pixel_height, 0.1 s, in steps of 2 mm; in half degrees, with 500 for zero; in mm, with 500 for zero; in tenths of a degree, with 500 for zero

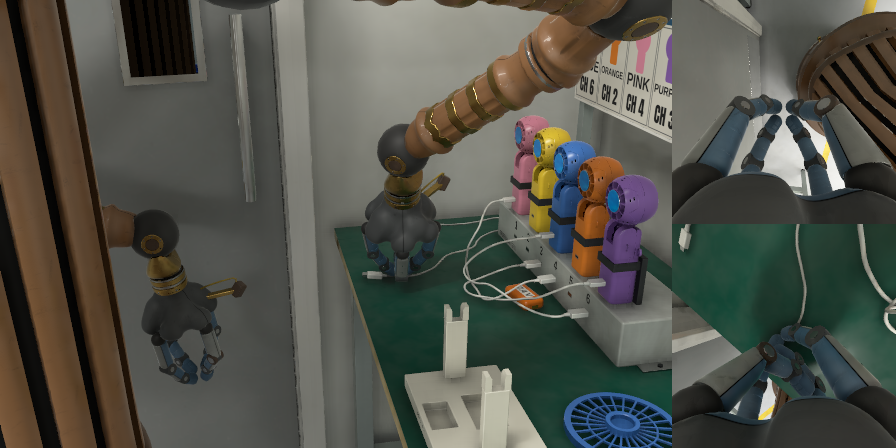R 96 568 1157, 1 92 40, -3 40 -92, 0, tips 0 35 115, 9 -2 178, -1 -7 139, -10 -4 180. L -276 716 1074, 13 99 9, 82 -6 -57, 16, tips 0 18 179, 18 0 178, 0 -18 179, -17 0 178. Base. Camera 1386, -1 38 93, 100 4 0

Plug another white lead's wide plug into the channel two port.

R404278407499501500500t500499505i501502500m501494490r502510499 L197368335500500500499t500500500i500500500m500500500r500500500 B500500500
